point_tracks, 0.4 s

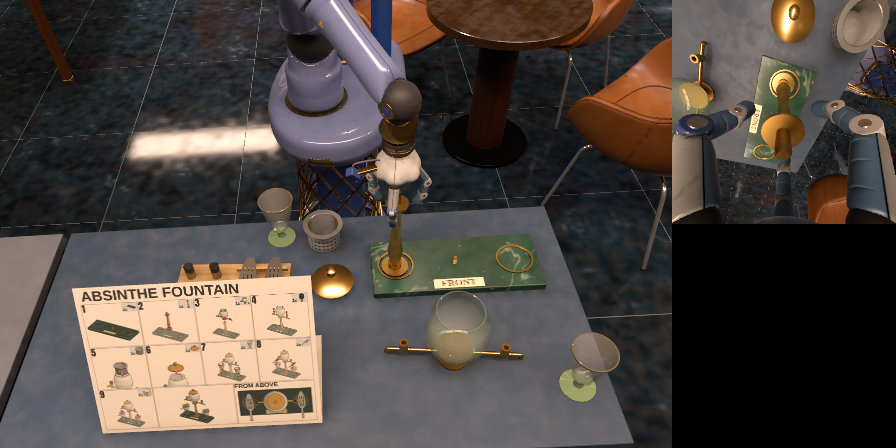R 121 -39 1169, 5 67 74, 20 -73 65, 72, tips 0 -45 146, 38 22 147, -38 22 146. Base. Camera 1065, -5 -67 -74
0: (396.6, 159.0, 1.080)
1: (392.0, 220.3, 1.139)
2: (398.1, 188.0, 1.199)
3: (0.000, -0.045, 0.146)
4: (0.038, 0.022, 0.147)
5: (-0.038, 0.022, 0.146)
base: (0.000, 0.000, 0.000)

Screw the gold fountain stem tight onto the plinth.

0: (396.3, 160.4, 1.083)
1: (398.2, 221.2, 1.141)
2: (392.1, 189.5, 1.202)
3: (0.000, -0.042, 0.146)
4: (0.038, 0.022, 0.146)
